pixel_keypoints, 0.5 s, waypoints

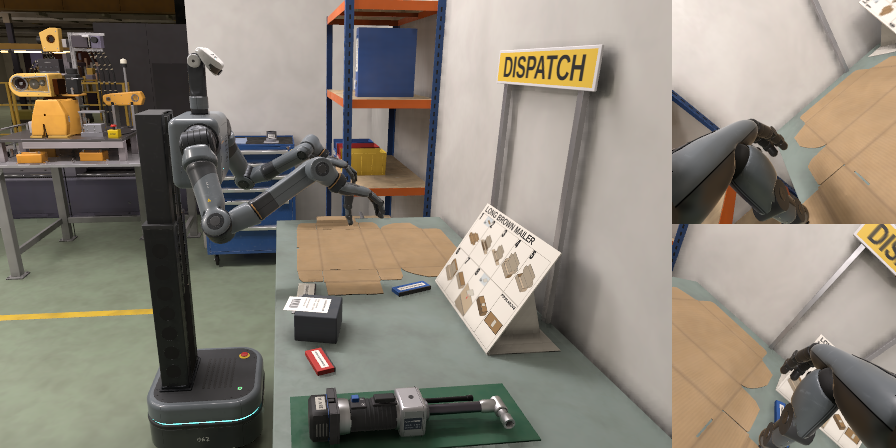R 92 -23 1548, 24 92 32, 95 -28 10, 78, tips 17 -1 124, 28 93 125, 6 95 125, -17 95 121. L 30 -174 2090, 20 94 29, -98 19 7, 79, tips 17 1 124, 28 -93 125, 6 -95 124, -17 -95 121. Base. Camera 1522, 1 -95 -31

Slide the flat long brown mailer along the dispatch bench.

R542488495533544495558535499t500506500i500490500m500490500r500490500 L518424523512465524531462523t500494500i500510500m500510500r500510500 B500500499
